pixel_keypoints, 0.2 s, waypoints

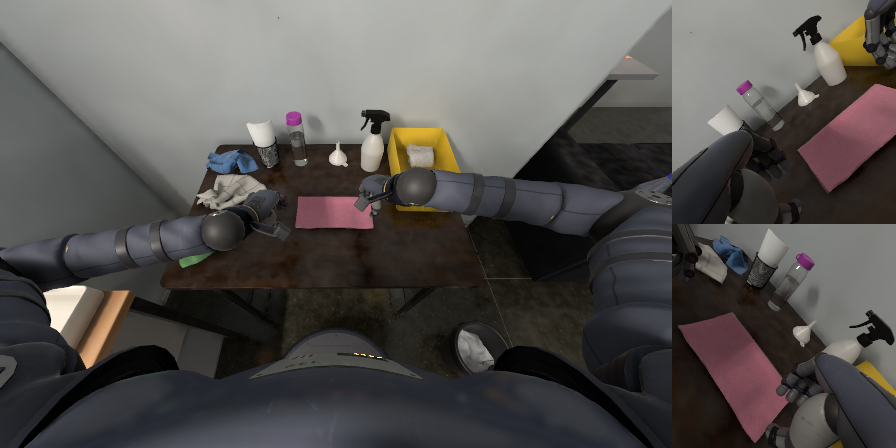R 91 -48 630, -3 51 86, -38 -80 47, 33, tips 15 23 124, 21 71 125, 4 71 125, -12 72 122, -27 73 110. L -156 -24 623, 9 31 95, -17 94 -29, 33, tips 15 -23 124, 21 -71 125, 4 -71 125, -13 -72 122, -28 -73 109. Base. Head 0 57. Camera 1300, 0 -54 -84

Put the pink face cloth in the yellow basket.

R535424504534482496524459504t500499500i500500500m500500500r500500500l500500500 L423455495437500490443470498t500504500i500497500m500496500r500497500l500496500
